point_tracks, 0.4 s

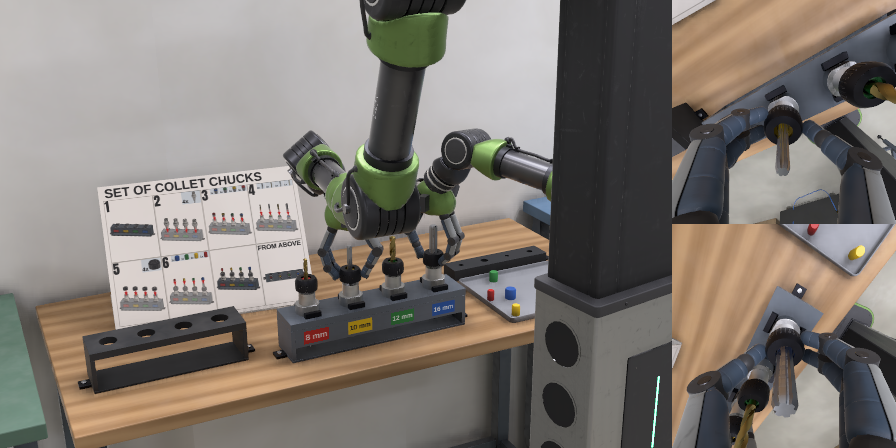R 192 59 1904, 3 94 35, 84 17 -52, 37, tips 0 -28 145, 12 26 146, -12 26 147. L 28 88 1841, 3 94 34, 98 3 -19, 37, tips 0 28 145, 12 -26 147, -12 -27 147. Base. Camera 1690, -3 -94 -35
0: (432.2, 195.0, 1.862)
1: (419.3, 250.0, 1.918)
2: (444.8, 255.2, 1.889)
3: (0.000, -0.028, 0.145)
4: (0.012, 0.026, 0.146)
5: (-0.012, 0.026, 0.147)
10: (347.6, 209.8, 1.800)
11: (364.2, 269.7, 1.835)
12: (334.8, 268.4, 1.846)
13: (0.000, 0.028, 0.145)
14: (0.012, -0.026, 0.147)
15: (-0.012, -0.027, 0.147)
base: (0.000, 0.000, 0.000)

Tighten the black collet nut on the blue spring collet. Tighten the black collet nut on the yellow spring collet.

0: (432.2, 195.1, 1.861)
1: (417.0, 254.3, 1.897)
2: (447.4, 250.9, 1.908)
3: (0.000, -0.031, 0.145)
4: (0.012, 0.029, 0.146)
5: (-0.012, 0.030, 0.147)
10: (347.4, 209.8, 1.800)
11: (362.6, 264.8, 1.858)
12: (335.7, 273.0, 1.825)
13: (0.000, 0.030, 0.145)
14: (0.012, -0.030, 0.147)
15: (-0.012, -0.030, 0.147)
